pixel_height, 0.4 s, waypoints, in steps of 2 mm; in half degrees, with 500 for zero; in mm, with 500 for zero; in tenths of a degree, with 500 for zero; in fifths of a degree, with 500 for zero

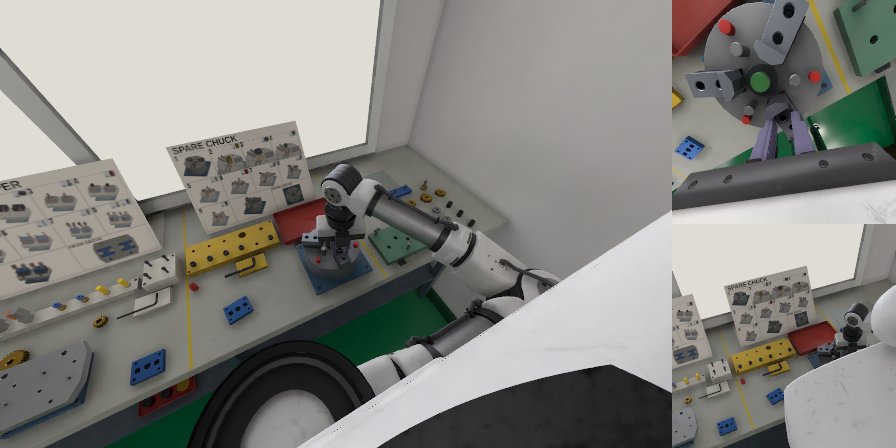R 11 502 347, 0 100 0, 99 0 10, 21. Base. Head -26 49. Camera 1476, 0 75 66, 100 0 0

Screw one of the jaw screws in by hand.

R340248489500450500500 B500500500
